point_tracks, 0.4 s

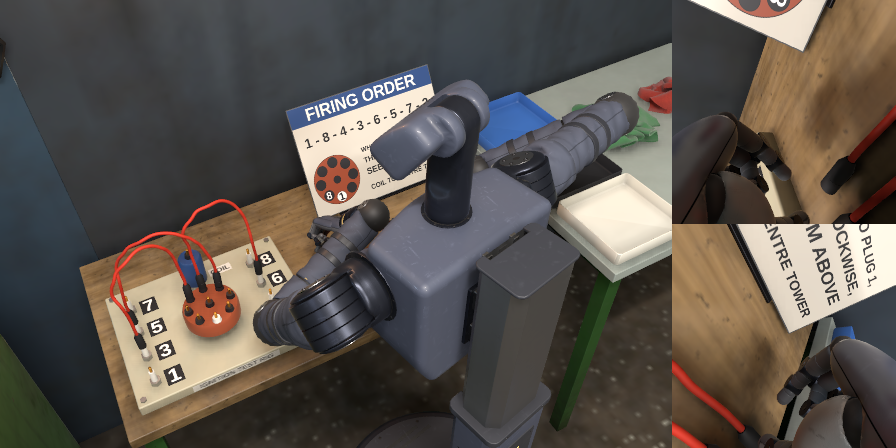R 370 -92 1719, 52 42 74, -45 -61 66, 16, tips 15 25 124, 15 69 126, 7 44 74, -10 40 66, -22 39 59. L -33 72 1582, -42 78 46, 42 61 -67, 16, tips 15 -25 124, 15 -69 126, 7 -44 74, -10 -40 66, -21 -39 60. Base. Camera 1218, -6 -71 -70
0: (458.1, 165.9, 1.630)
1: (479.2, 192.2, 1.708)
2: (471.2, 184.3, 1.731)
3: (0.015, 0.025, 0.124)
4: (0.015, 0.069, 0.126)
5: (0.007, 0.044, 0.074)
6: (-0.010, 0.040, 0.066)
7: (-0.022, 0.039, 0.059)
10: (342.2, 213.5, 1.527)
11: (324.3, 257.6, 1.570)
12: (318.1, 247.9, 1.594)
13: (0.015, -0.025, 0.124)
14: (0.015, -0.069, 0.126)
15: (0.007, -0.044, 0.074)
16: (-0.010, -0.040, 0.066)
17: (-0.021, -0.039, 0.060)
base: (0.000, 0.000, 0.000)

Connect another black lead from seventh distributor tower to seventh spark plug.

0: (466.5, 170.7, 1.650)
1: (489.2, 194.5, 1.726)
2: (481.2, 186.7, 1.750)
3: (0.015, 0.025, 0.125)
4: (0.015, 0.068, 0.126)
7: (-0.022, 0.040, 0.058)
10: (350.9, 215.0, 1.560)
11: (331.0, 258.0, 1.598)
12: (324.7, 248.7, 1.622)
16: (-0.010, -0.041, 0.066)
